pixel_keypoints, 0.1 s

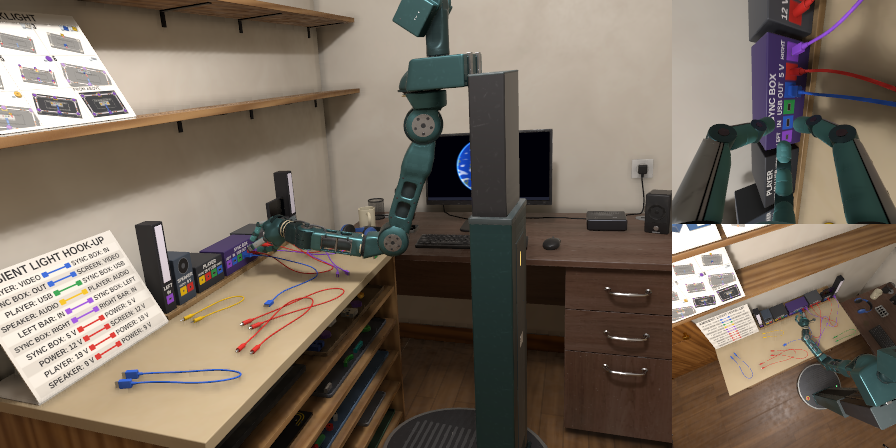R -268 69 1854, -69 40 60, 24 91 -33, 26, tips 0 -21 153, 19 11 153, -18 11 152. Base. Camera 1426, -9 -96 -25

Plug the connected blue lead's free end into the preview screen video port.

R447507500419517497419538488t500500500i500500500m500500500 B500500500
